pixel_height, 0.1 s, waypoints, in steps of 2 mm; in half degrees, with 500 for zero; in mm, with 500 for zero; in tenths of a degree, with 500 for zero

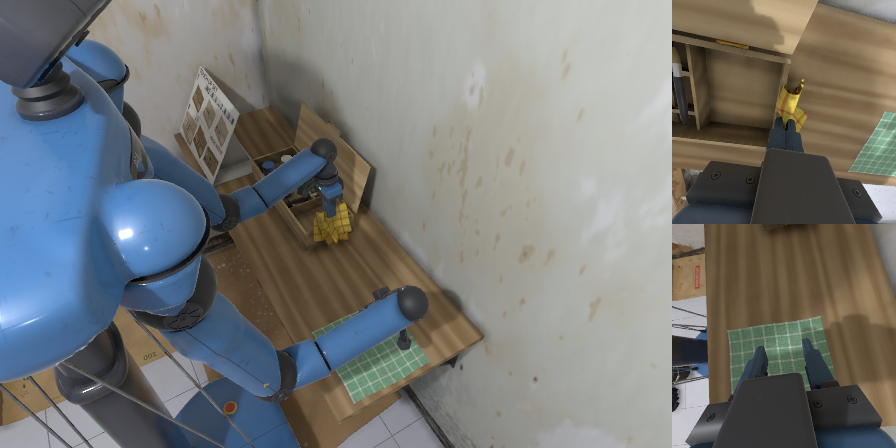R 86 988 679, -29 81 50, 86 0 51, 50. L -28 966 1019, 6 100 -2, 50 -5 -86, 4. Base. Camera 1900, -1 71 71, 100 1 0

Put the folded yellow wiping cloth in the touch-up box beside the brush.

R372308456 L319207450486500497501 B500500500
